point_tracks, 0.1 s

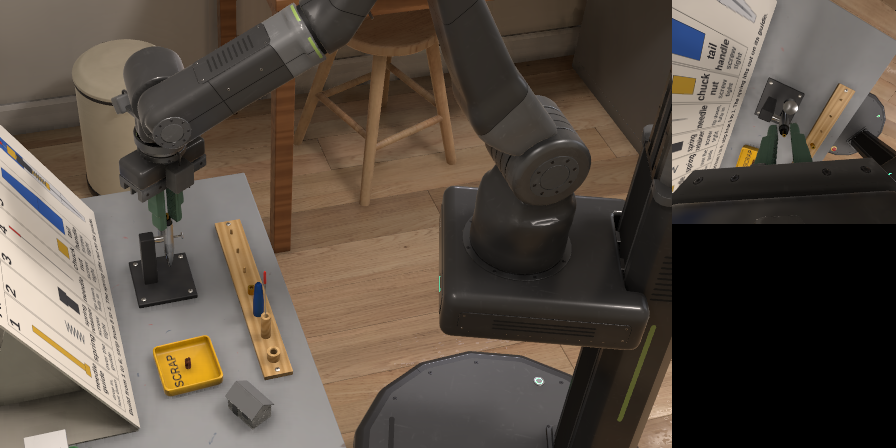R -233 -11 1545, -5 72 69, 69 -47 55, 16. Camera 1991, 5 -73 -69
0: (161.0, 147.7, 1.462)
1: (155.7, 221.0, 1.535)
2: (176.1, 208.6, 1.555)

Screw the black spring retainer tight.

0: (160.8, 147.5, 1.462)
1: (160.5, 223.2, 1.532)
2: (171.0, 206.3, 1.557)
